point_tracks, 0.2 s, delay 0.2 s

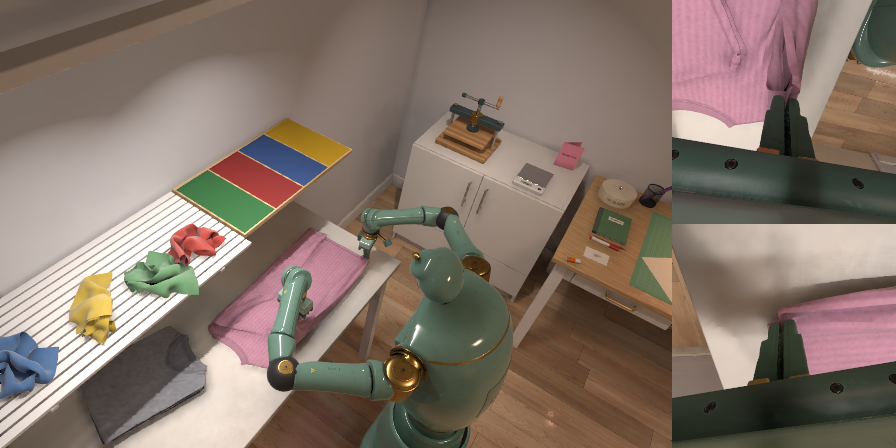R 126 127 1971, -7 71 70, -43 62 -66, 2. L -139 315 1589, -9 70 71, 82 46 -35, 2. Base. Camera 2302, 8 -71 -70
0: (369.1, 233.6, 1.887)
1: (366.5, 251.8, 1.978)
2: (364.5, 255.4, 1.964)
10: (294.5, 296.0, 1.504)
11: (296.0, 319.0, 1.585)
12: (290.8, 315.4, 1.593)
base: (0.000, 0.000, 0.000)

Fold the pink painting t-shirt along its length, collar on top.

0: (364.6, 230.8, 1.894)
1: (361.9, 249.1, 1.985)
2: (360.5, 252.5, 1.971)
10: (284.2, 290.0, 1.526)
11: (284.2, 311.5, 1.611)
12: (279.5, 308.3, 1.616)
